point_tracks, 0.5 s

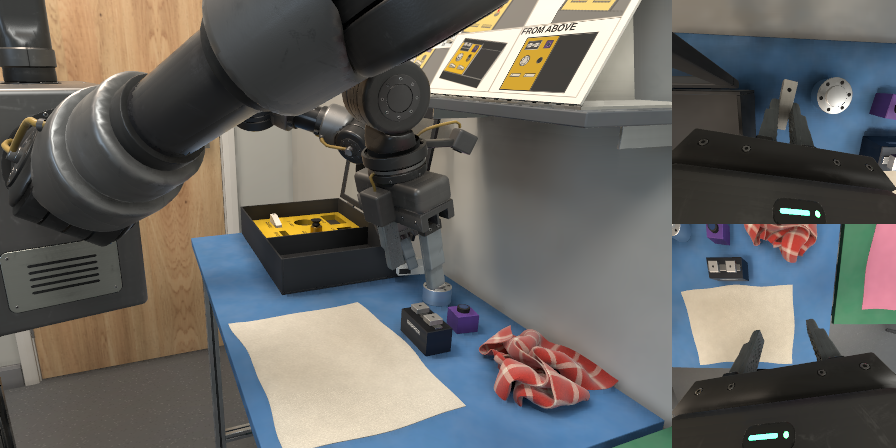R 93 51 584, 21 88 42, 55 25 -80, 60. L 155 77 1022, 33 88 34, 17 30 -94, 15. Base. Camera 434, 1 -95 -30
0: (397.0, 173.0, 0.534)
1: (391.2, 255.7, 0.616)
2: (436.6, 277.4, 0.552)
10: (392.4, 208.7, 0.982)
11: (411.7, 263.0, 1.006)
12: (406.5, 256.8, 1.039)
base: (0.000, 0.000, 0.000)

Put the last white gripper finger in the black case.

0: (396.2, 172.4, 0.534)
1: (390.6, 255.2, 0.617)
2: (435.9, 276.8, 0.552)
10: (362.1, 170.5, 0.968)
11: (380.6, 224.0, 1.009)
12: (375.9, 221.4, 1.026)
